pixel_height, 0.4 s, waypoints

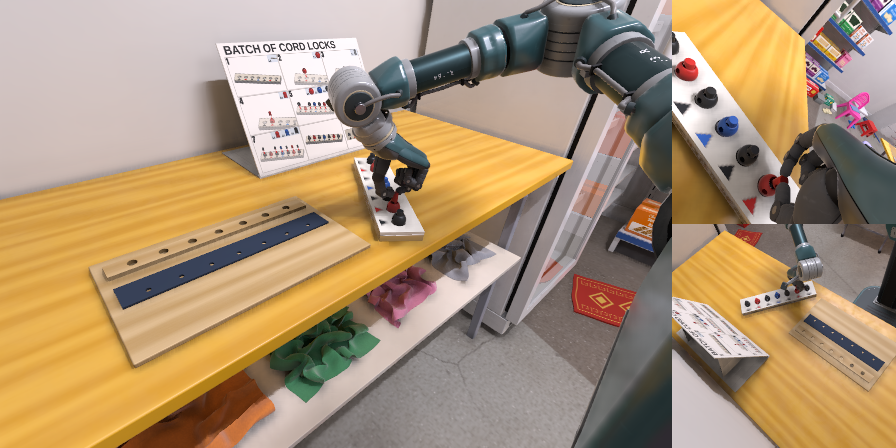R 127 319 604, 4 100 -4, 90 -2 44, 1, tips 17 34 106, 20 56 108, 7 45 63, -10 43 56, -22 42 51. Base. Camera 367, 2 53 84, 100 -4 0

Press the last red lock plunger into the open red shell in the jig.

R397184074500500500499t501505498i501493496m500500500r500500500l501499501 B500500500
